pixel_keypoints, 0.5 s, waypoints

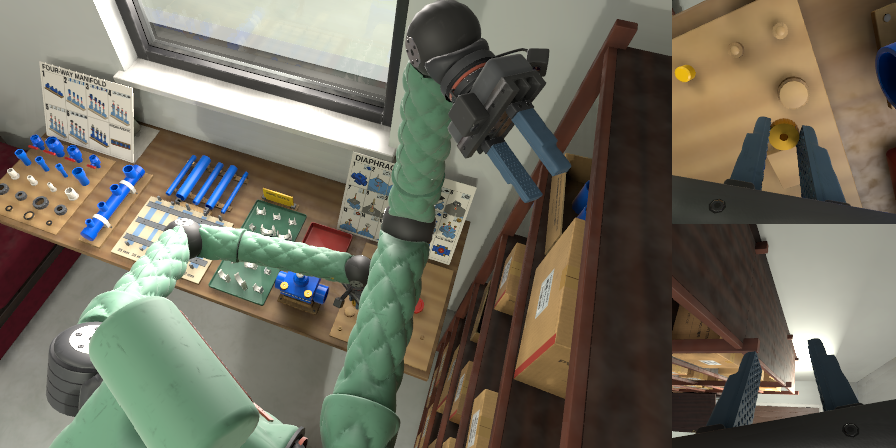R 213 -49 501, 41 83 -38, 20 -49 -85, 40. L 62 244 1514, -1 54 84, -57 -70 44, 24. Base. Camera 1482, 1 -55 -84

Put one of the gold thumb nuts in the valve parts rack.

R644305499 L535620519531635518532650518 B500500500
